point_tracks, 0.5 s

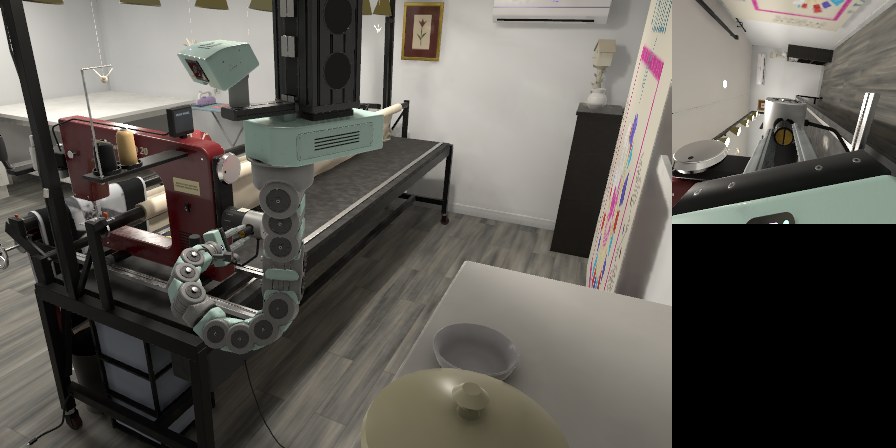R -309 32 1607, 46 -34 82, 29 93 22, 30. Base. Camera 928, 1 -92 -39
0: (217.7, 246.5, 1.509)
1: (239.1, 225.6, 1.602)
2: (244.1, 239.6, 1.613)
base: (0.000, 0.000, 0.000)

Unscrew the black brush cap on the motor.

0: (217.8, 246.4, 1.509)
1: (239.3, 230.8, 1.609)
2: (243.9, 234.5, 1.605)
